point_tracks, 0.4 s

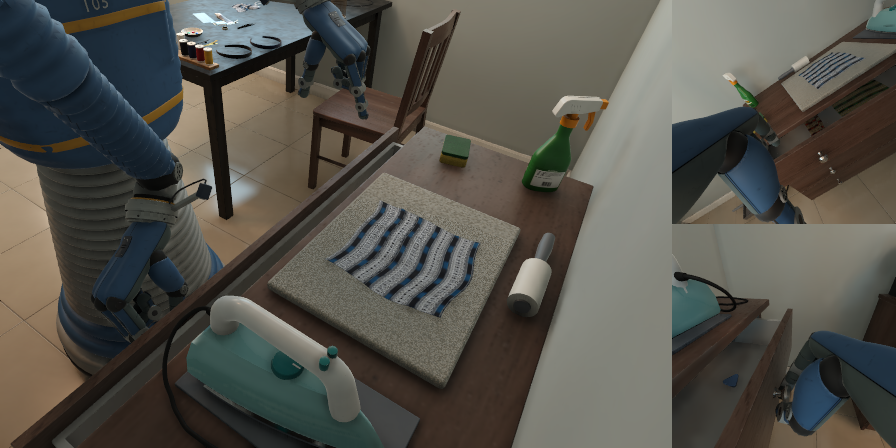R -300 212 787, 33 88 34, -59 47 -65, 0, tips 21 52 195, 31 83 198, 11 72 101, -19 69 90. L -7 -314 1112, -8 75 65, -84 -41 36, 107, tips 27 16 197, 26 -165 198, 10 -70 120, -18 -65 107. Camera 730, 8 -75 -65
0: (135.8, 285.3, 0.747)
1: (173.0, 337.3, 0.794)
2: (163.6, 344.5, 0.781)
3: (0.021, 0.052, 0.195)
4: (0.031, 0.083, 0.198)
5: (0.011, 0.072, 0.101)
6: (-0.019, 0.069, 0.090)
10: (336.0, 51.5, 1.034)
11: (311.6, 91.8, 1.135)
12: (353.5, 107.0, 1.089)
13: (0.027, 0.016, 0.197)
14: (0.026, -0.165, 0.198)
15: (0.010, -0.070, 0.120)
16: (-0.018, -0.065, 0.107)

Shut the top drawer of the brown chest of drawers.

0: (171.5, 305.6, 0.714)
1: (209.5, 358.0, 0.760)
2: (200.4, 366.1, 0.747)
3: (0.030, 0.076, 0.188)
4: (0.036, 0.058, 0.187)
6: (-0.019, 0.070, 0.090)
10: (336.1, 51.6, 1.034)
11: (311.7, 91.8, 1.135)
12: (353.5, 107.0, 1.089)
16: (-0.018, -0.064, 0.106)
